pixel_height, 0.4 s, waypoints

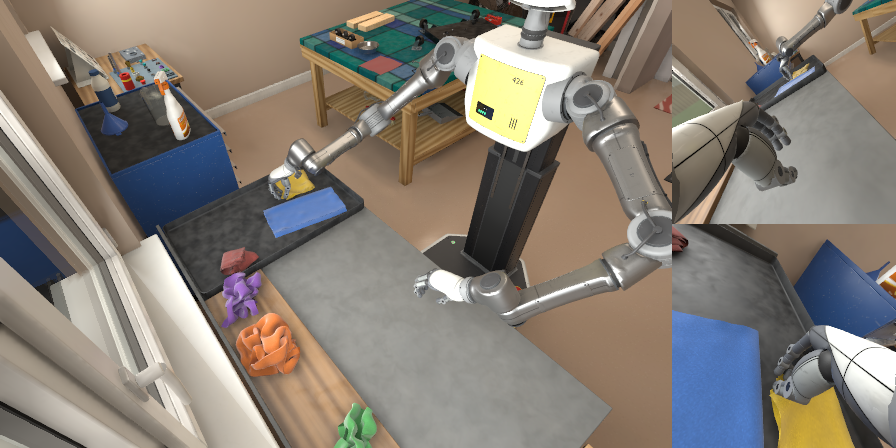R -292 1041 1189, 2 100 0, -100 2 10, 7, tips 17 40 134, 25 62 135, 6 63 135, -11 62 132. L 211 962 636, -21 96 16, 76 26 -60, 35, tips 14 -25 134, 24 -76 135, 6 -77 135, -11 -77 132. Base. Camera 1061, -5 72 70, 100 7 0

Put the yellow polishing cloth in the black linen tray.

R282195018500500500493t503525490i498485494m500493497r500495500 L431293100500500500501t500501500i500500500m500500500r500500500 B501500500
